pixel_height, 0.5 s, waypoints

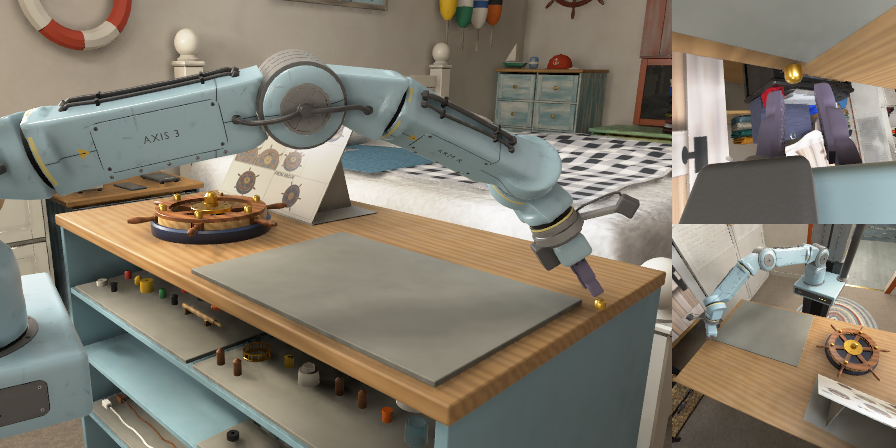R 363 294 796, 57 82 -3, 4 1 100, 24. Base. Camera 332, 0 25 97, 100 -1 0

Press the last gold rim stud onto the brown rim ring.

R601297018500501500500 B500500500
